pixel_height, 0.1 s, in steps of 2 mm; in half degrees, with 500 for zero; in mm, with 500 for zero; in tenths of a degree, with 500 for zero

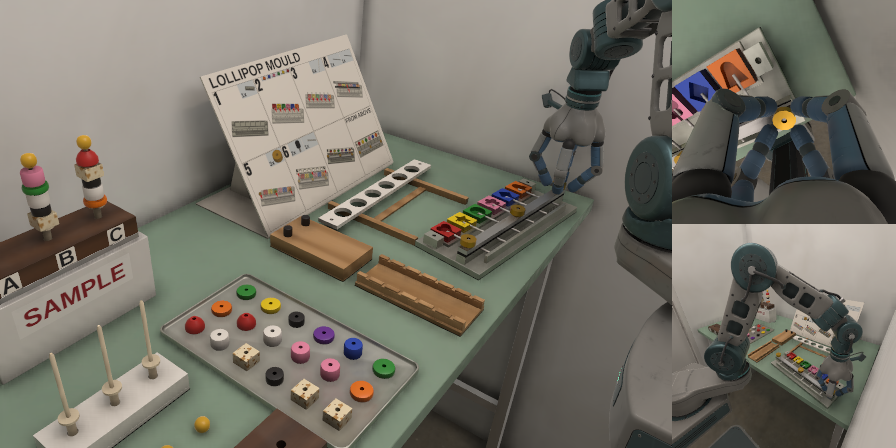R 472 524 1056, 0 100 0, 89 0 -46, 29, tips 0 -24 157, 24 0 158, 0 24 157, -24 0 158. Base. Camera 1434, 2 52 85, 100 -4 0

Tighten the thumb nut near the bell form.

R559180455500500500507t500496500i506500499m500504500r496500500
